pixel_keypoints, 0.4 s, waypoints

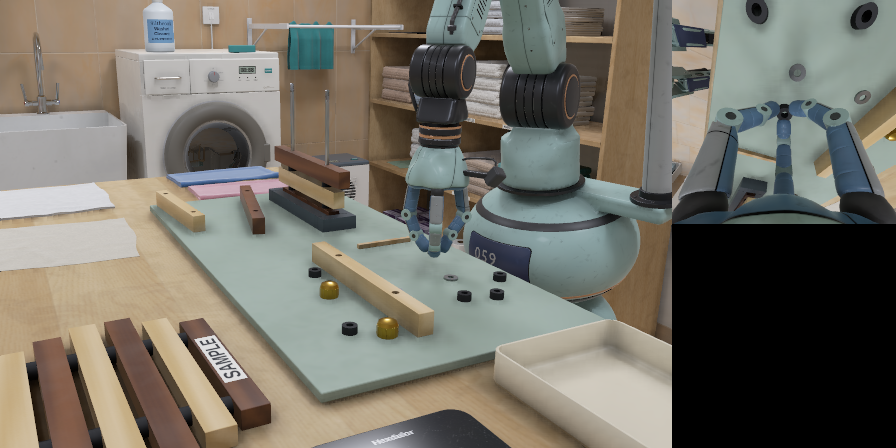R 146 31 1009, -1 96 27, -93 10 -36, 14, tips 0 -15 146, 13 8 146, -13 7 146. Base. Camera 363, 1 -96 -28

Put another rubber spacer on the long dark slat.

R574313532576430528565432533t500505498i492495496m508496496
